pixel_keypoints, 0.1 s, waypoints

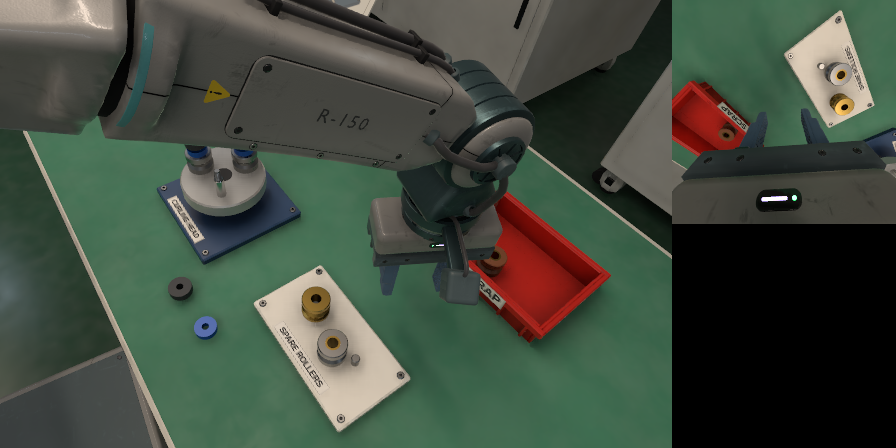R 85 62 518, -4 59 81, -99 6 -9, 48. Base. Camera 528, 5 -61 -79

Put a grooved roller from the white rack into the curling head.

R581497485588590490532603483 B500500500
